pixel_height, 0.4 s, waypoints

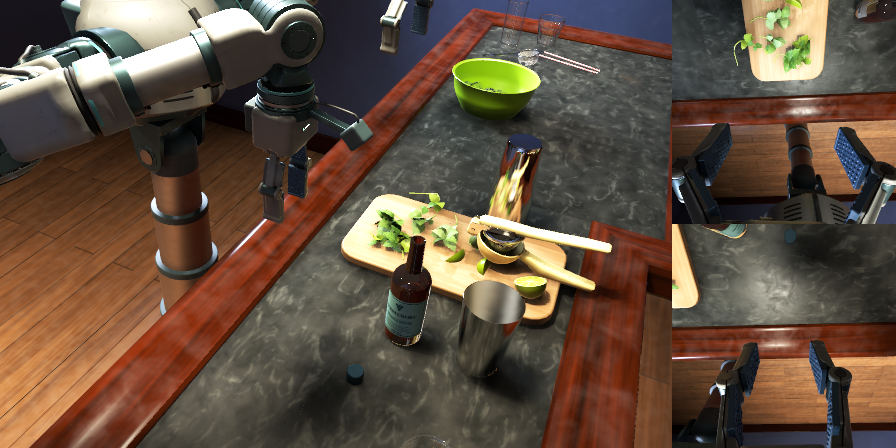R -44 429 611, -1 100 1, -43 0 -90, 50. L 122 326 897, 0 100 0, -51 0 -86, 96. Camera 700, 3 61 79, 100 -5 0

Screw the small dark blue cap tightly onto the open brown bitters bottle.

R346301149499489498500 L403042374500500500500
